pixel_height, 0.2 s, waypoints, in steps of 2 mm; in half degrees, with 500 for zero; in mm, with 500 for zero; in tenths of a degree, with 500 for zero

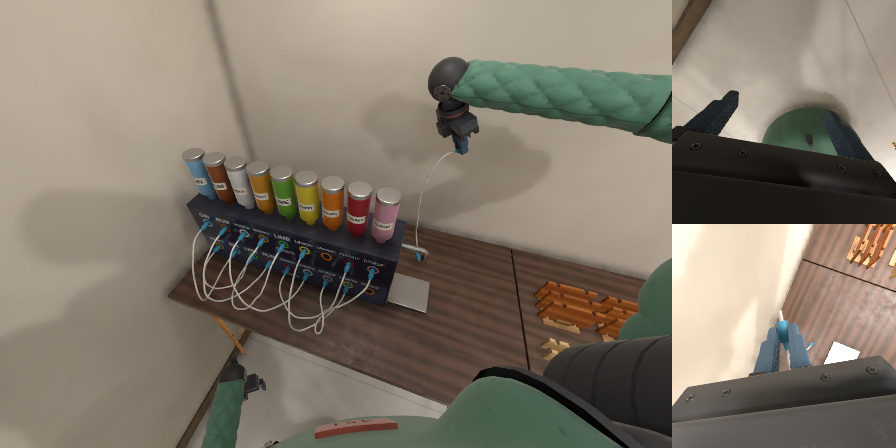R 351 373 651, 48 87 13, 25 0 -97, 13. L -344 1178 218, 0 100 0, 96 0 28, 110. Base. Camera 1607, 0 72 69, 100 0 0

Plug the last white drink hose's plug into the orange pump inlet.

R462145620499499500487 L247391215 B500500500
